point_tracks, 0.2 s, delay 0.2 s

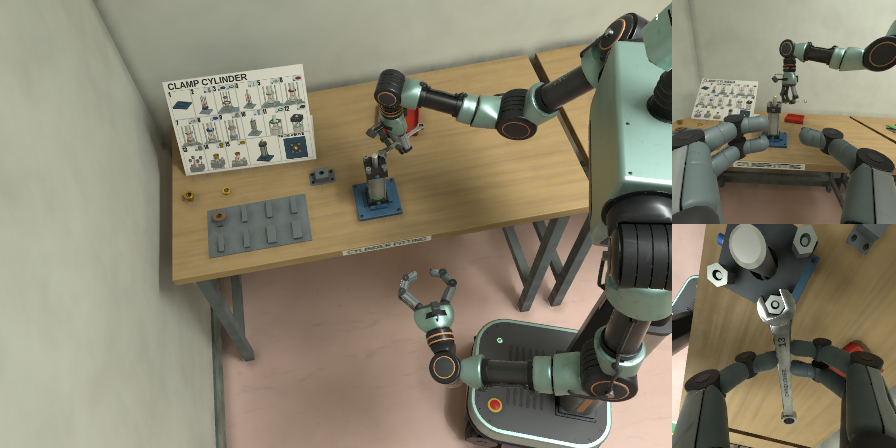R 166 -218 1672, 14 51 85, -61 -64 48, 10, tips 0 -14 129, 12 13 131, -12 13 130. L 202 110 1387, -17 -87 46, 98 -19 1, 29, tips 0 24 129, 12 -23 131, -12 -23 131. Base. Camera 2317, -9 -54 -84
0: (391.7, 117.6, 1.569)
1: (397.6, 148.6, 1.665)
2: (390.7, 142.6, 1.679)
3: (0.000, -0.014, 0.129)
4: (0.012, 0.013, 0.131)
5: (-0.012, 0.013, 0.130)
10: (434.2, 318.6, 1.332)
11: (431.8, 268.0, 1.387)
12: (411.1, 271.9, 1.387)
13: (0.000, 0.024, 0.129)
14: (0.012, -0.023, 0.131)
15: (-0.012, -0.023, 0.131)
base: (0.000, 0.000, 0.000)

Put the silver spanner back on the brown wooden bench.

0: (390.8, 117.3, 1.570)
1: (395.8, 147.2, 1.668)
2: (390.8, 143.4, 1.677)
3: (0.000, -0.009, 0.126)
4: (0.012, 0.008, 0.128)
5: (-0.012, 0.006, 0.127)
10: (434.3, 318.7, 1.332)
11: (431.8, 268.0, 1.387)
12: (411.2, 272.0, 1.387)
14: (0.012, -0.022, 0.131)
15: (-0.012, -0.023, 0.130)
